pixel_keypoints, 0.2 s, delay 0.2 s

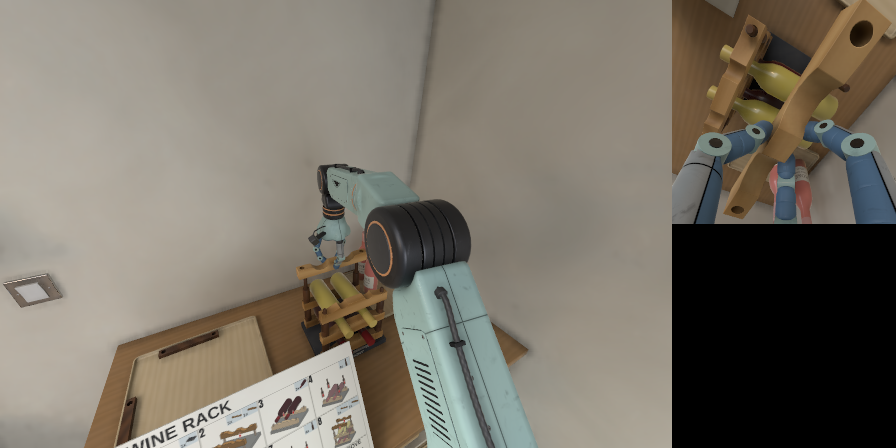R -8 109 728, -1 89 46, -45 -42 79, 28, tips 0 -20 149, 19 14 148, -19 14 148. Base. Camera 743, 0 -90 -44

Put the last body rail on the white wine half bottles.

R503507539505563537500555521t500526487i490480492m510480492 B500500500
